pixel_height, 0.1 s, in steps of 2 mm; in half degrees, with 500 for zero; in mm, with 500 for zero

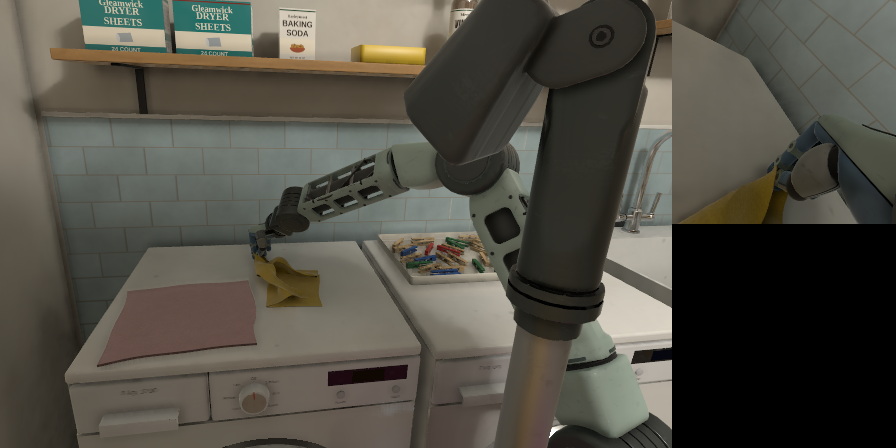R -192 422 1003, -16 97 18, -67 -24 71, 0, tips 12 33 104, 18 39 104, 3 41 106, -10 38 102, -23 40 92. Camera 1294, 1 31 95, 100 -3 0

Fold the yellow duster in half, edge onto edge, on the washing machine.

R256255435500500500500t508543469i496476484m502485490r500500500l500500500
